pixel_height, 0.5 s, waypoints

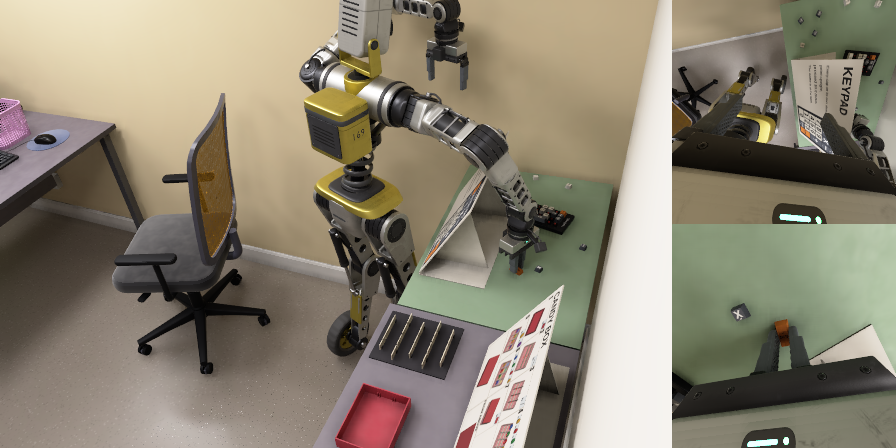R 370 1177 1245, 0 100 0, -80 0 -61, 15. L 236 775 1642, 0 100 0, 67 0 -74, 110. Base. Camera 1197, -8 61 79, 99 12 0

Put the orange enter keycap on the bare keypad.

R516258046500500500497 L446080422 B499500500
